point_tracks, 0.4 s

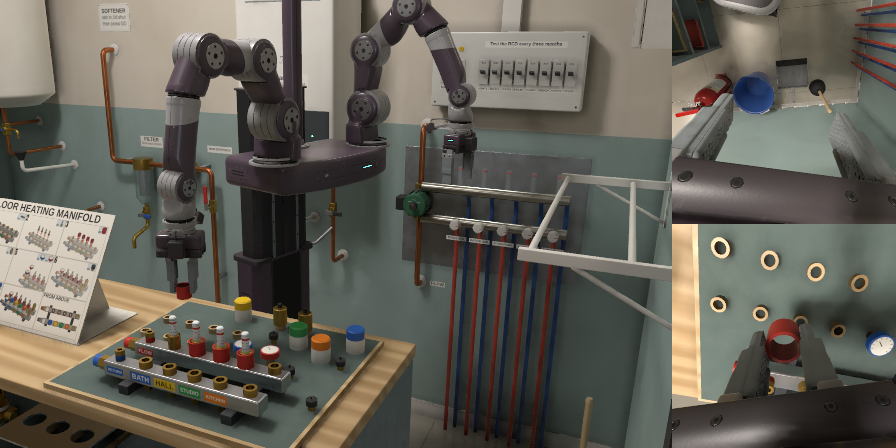R -331 135 1345, -1 96 28, 100 1 -1, 32. L 338 -131 1722, 0 96 28, 65 -21 73, 94. Base. Camera 1505, 0 -96 -28
0: (179.3, 232.4, 1.311)
1: (170.8, 285.0, 1.345)
2: (194.6, 285.3, 1.344)
10: (459.0, 133.0, 1.689)
11: (466.6, 173.1, 1.764)
12: (445.8, 179.3, 1.681)
base: (0.000, 0.000, 0.000)

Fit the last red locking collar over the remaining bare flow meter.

0: (168.1, 234.7, 1.197)
1: (161.0, 293.4, 1.225)
2: (182.9, 291.4, 1.236)
10: (459.2, 133.1, 1.689)
11: (466.7, 173.3, 1.764)
12: (445.9, 179.5, 1.681)
